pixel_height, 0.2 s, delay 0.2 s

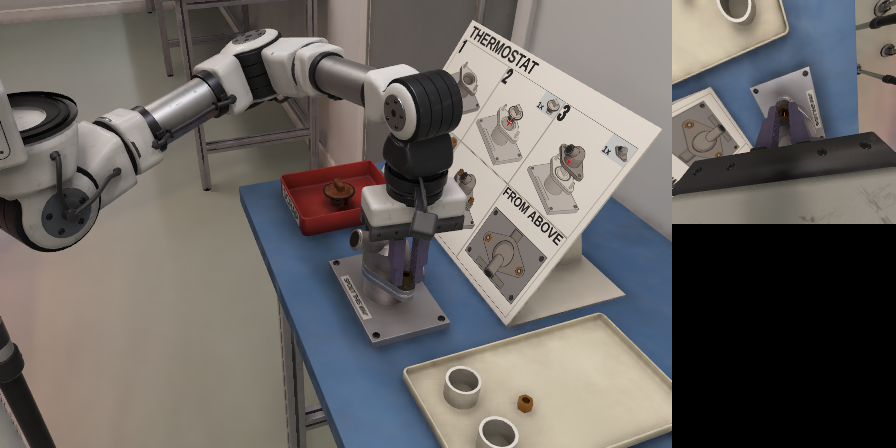R 89 482 567, 0 100 0, -98 0 -22, 14. Camera 568, 0 58 81, 100 0 0

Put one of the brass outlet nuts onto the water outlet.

R405272086500571500495
